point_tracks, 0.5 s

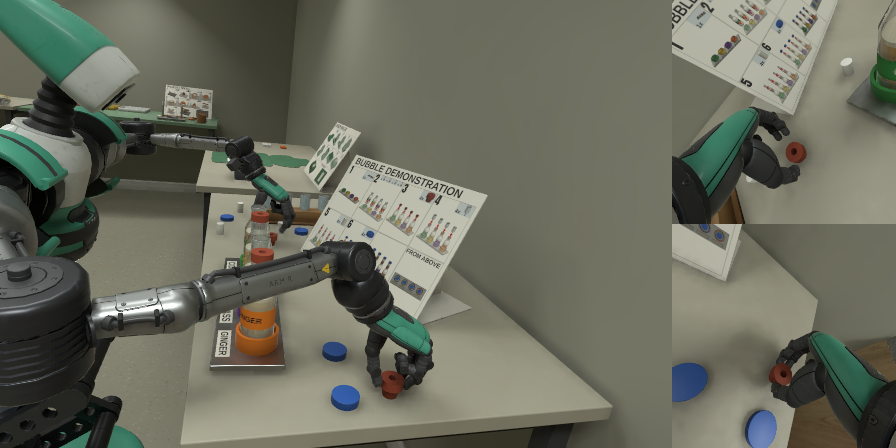R 84 230 647, -12 95 30, 96 4 26, 27, tips 15 25 124, 24 67 125, 6 68 125, -10 41 65, -21 39 58. L -175 3 1173, -12 95 30, -99 -15 7, 49, tips 15 -15 124, 24 -78 125, 6 -79 125, -10 -40 66, -21 -39 59. Base. Camera 1231, 12 -95 -30
0: (404.6, 305.3, 0.611)
1: (376.1, 377.2, 0.641)
2: (405.4, 375.5, 0.654)
3: (0.015, 0.025, 0.124)
4: (0.024, 0.067, 0.125)
5: (0.006, 0.068, 0.125)
6: (-0.010, 0.041, 0.065)
7: (-0.021, 0.039, 0.058)
10: (274.1, 181.2, 1.137)
11: (258.2, 222.4, 1.175)
12: (282.9, 226.1, 1.171)
13: (0.015, -0.015, 0.124)
14: (0.024, -0.078, 0.125)
15: (0.006, -0.079, 0.125)
16: (-0.010, -0.040, 0.066)
17: (-0.021, -0.039, 0.059)
base: (0.000, 0.000, 0.000)

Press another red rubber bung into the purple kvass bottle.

0: (405.9, 296.0, 0.608)
1: (382.1, 368.5, 0.639)
2: (401.8, 367.5, 0.648)
3: (0.017, 0.047, 0.118)
4: (0.022, 0.057, 0.123)
5: (0.006, 0.058, 0.122)
6: (-0.010, 0.040, 0.059)
7: (-0.020, 0.040, 0.055)
10: (274.0, 181.2, 1.137)
11: (258.2, 222.4, 1.175)
12: (282.9, 226.1, 1.171)
14: (0.024, -0.079, 0.125)
17: (-0.021, -0.039, 0.060)
